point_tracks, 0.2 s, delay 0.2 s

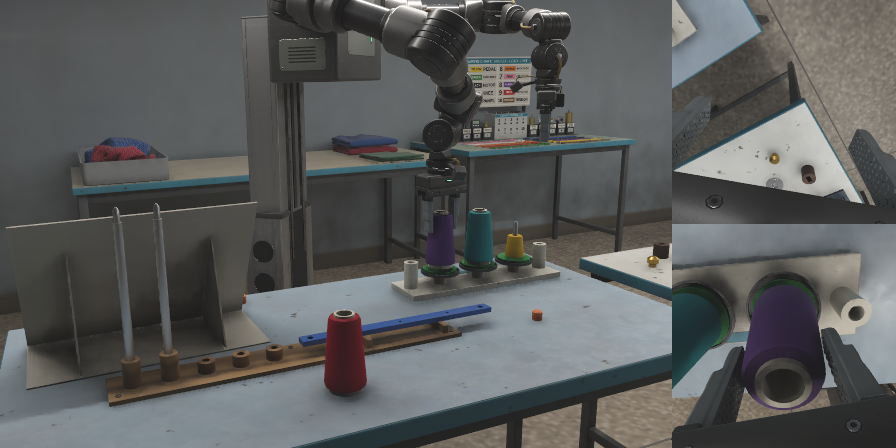R 240 3 1462, 2 97 22, -86 13 -49, 58. L 574 -243 1753, 2 97 22, 35 -21 91, 110. Camera 485, -2 -98 -22
0: (440.5, 172.4, 1.435)
1: (452.8, 222.1, 1.481)
2: (426.3, 226.7, 1.442)
10: (546.4, 89.7, 1.726)
11: (545.1, 132.3, 1.812)
12: (542.9, 136.5, 1.694)

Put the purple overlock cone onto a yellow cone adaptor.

0: (440.6, 174.2, 1.435)
1: (451.9, 224.0, 1.480)
2: (427.4, 228.3, 1.444)
10: (546.3, 89.7, 1.727)
11: (545.1, 132.4, 1.812)
12: (542.9, 136.5, 1.694)
